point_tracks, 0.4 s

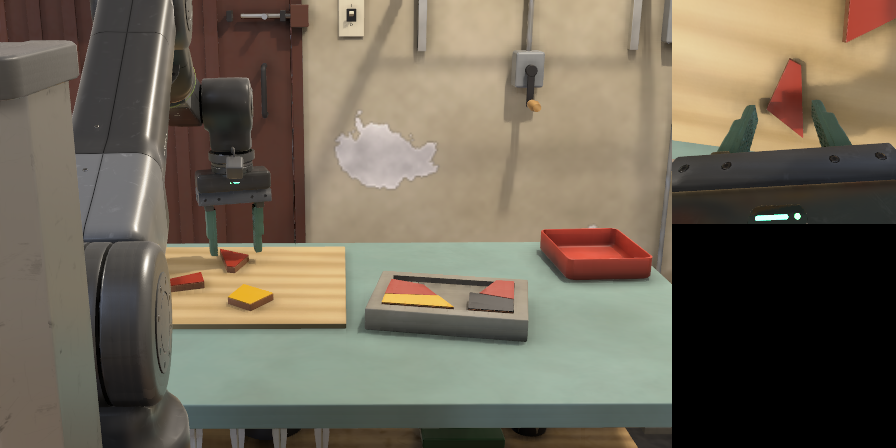R -157 34 1329, 1 96 27, -97 8 -24, 58. Base. Camera 436, -1 -96 -28
0: (231.3, 169.8, 1.296)
1: (259.5, 242.4, 1.338)
2: (209.9, 246.7, 1.320)
base: (0.000, 0.000, 0.000)

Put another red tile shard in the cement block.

0: (231.3, 174.8, 1.299)
1: (259.2, 247.0, 1.342)
2: (209.8, 251.3, 1.323)
